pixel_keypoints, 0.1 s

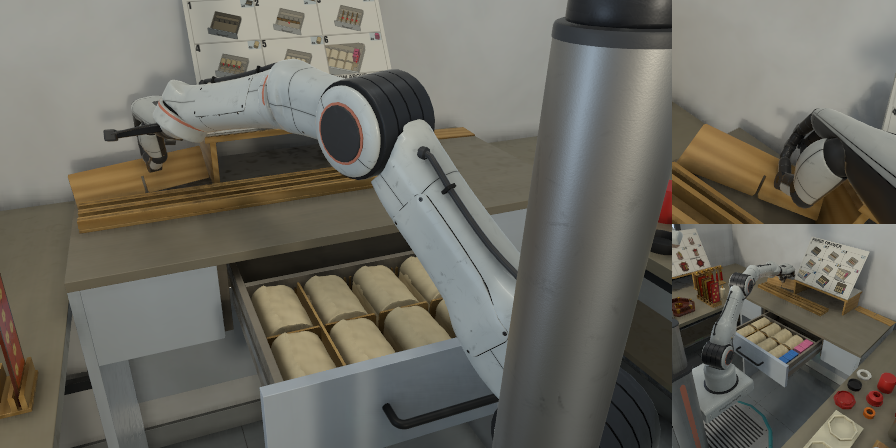R -376 -128 1141, -28 59 76, -39 -79 48, 0, tips 25 62 152, 27 78 158, 10 64 91, -15 61 81, -31 59 74. Base. Camera 583, -1 -90 -44

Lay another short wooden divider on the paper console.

R318342501317412500315402500t501506498i501491495m500500500r499500499l500500499 B500500500
